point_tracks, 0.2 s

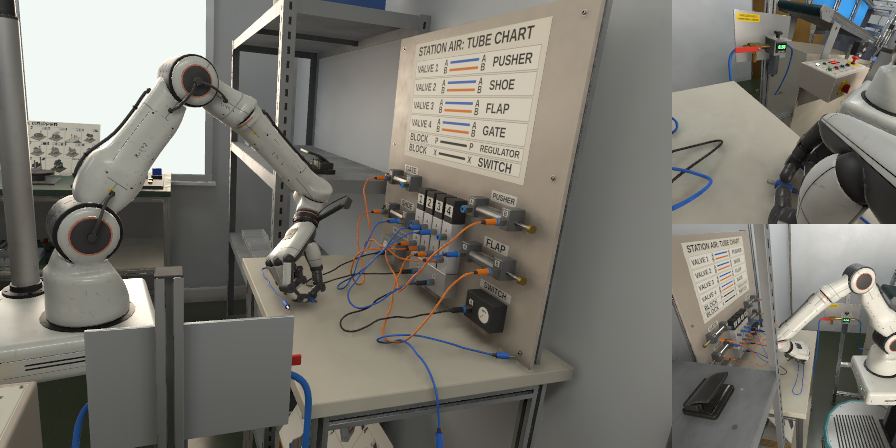R -63 182 1086, 26 96 -3, -64 15 -75, 0, tips 25 53 154, 26 78 156, 9 62 91, -14 58 81, -31 59 74. Base. Camera 1311, 8 -97 -24
0: (294.9, 251.2, 1.090)
1: (311.1, 299.7, 1.094)
2: (305.2, 302.1, 1.079)
3: (0.025, 0.053, 0.154)
4: (0.026, 0.078, 0.156)
5: (0.009, 0.062, 0.091)
6: (-0.014, 0.058, 0.081)
7: (-0.031, 0.059, 0.074)
base: (0.000, 0.000, 0.000)

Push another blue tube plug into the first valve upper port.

0: (299.6, 242.2, 1.091)
1: (316.5, 290.5, 1.096)
2: (311.1, 292.7, 1.080)
3: (0.026, 0.060, 0.151)
4: (0.027, 0.073, 0.154)
5: (0.009, 0.064, 0.089)
6: (-0.014, 0.060, 0.080)
7: (-0.030, 0.059, 0.073)
